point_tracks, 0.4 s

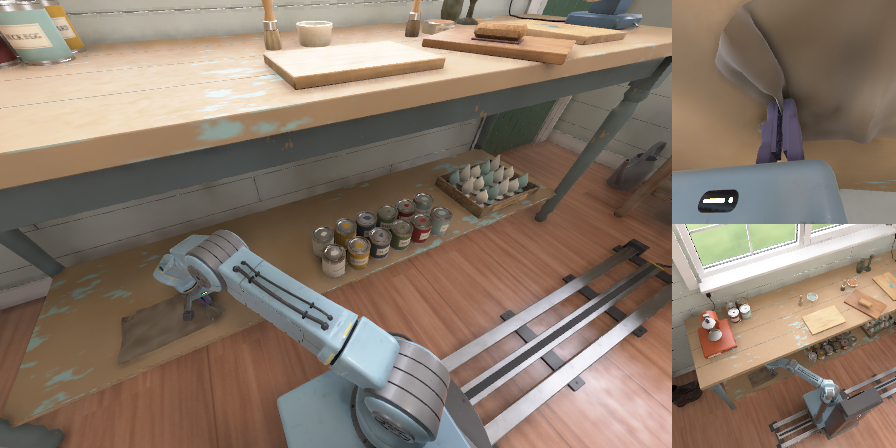R -447 264 865, 9 68 72, -90 38 -24, 3. Base. Camera 1016, 0 -71 -70
0: (186.7, 282.0, 0.778)
1: (208.3, 298.5, 0.868)
2: (201.4, 301.5, 0.862)
base: (0.000, 0.000, 0.000)

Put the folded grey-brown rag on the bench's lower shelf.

0: (199.0, 278.3, 0.790)
1: (215.4, 296.7, 0.876)
2: (209.3, 299.0, 0.870)
